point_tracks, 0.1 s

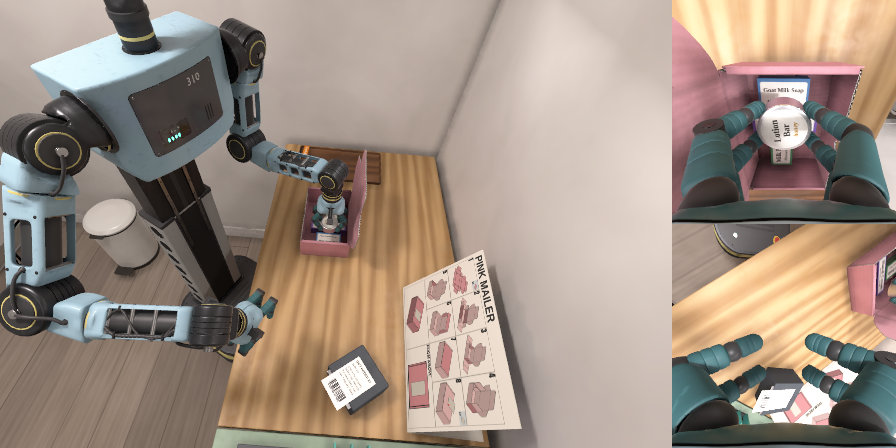R -182 233 776, 16 26 95, 50 -85 15, 36, tips 19 -26 111, 19 26 111, -19 26 110, -19 -26 111. L -21 -1 1056, -7 60 80, -100 -9 -2, 37, tips 19 27 130, 19 -27 131, -19 -28 131, -19 28 131. Base. Camera 950, 6 -61 -79
0: (236.6, 321.6, 0.661)
1: (253.0, 330.6, 0.772)
2: (265.5, 309.5, 0.780)
3: (0.019, -0.026, 0.111)
4: (0.019, 0.026, 0.111)
5: (-0.019, 0.026, 0.110)
6: (-0.019, -0.026, 0.111)
10: (330.5, 198.4, 0.961)
11: (319.8, 221.8, 1.056)
12: (337.3, 223.4, 1.057)
13: (0.019, 0.027, 0.130)
14: (0.019, -0.027, 0.131)
15: (-0.019, -0.028, 0.131)
16: (-0.019, 0.028, 0.131)
base: (0.000, 0.000, 0.000)

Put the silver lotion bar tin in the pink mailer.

0: (236.5, 321.4, 0.662)
1: (252.9, 330.4, 0.772)
2: (265.4, 309.3, 0.780)
3: (0.019, -0.027, 0.110)
4: (0.019, 0.026, 0.110)
5: (-0.019, 0.025, 0.110)
6: (-0.019, -0.027, 0.110)
10: (330.4, 199.1, 0.958)
11: (322.0, 223.1, 1.053)
12: (335.0, 224.2, 1.053)
13: (0.019, 0.013, 0.127)
14: (0.019, -0.004, 0.123)
15: (-0.019, -0.004, 0.123)
16: (-0.019, 0.005, 0.123)
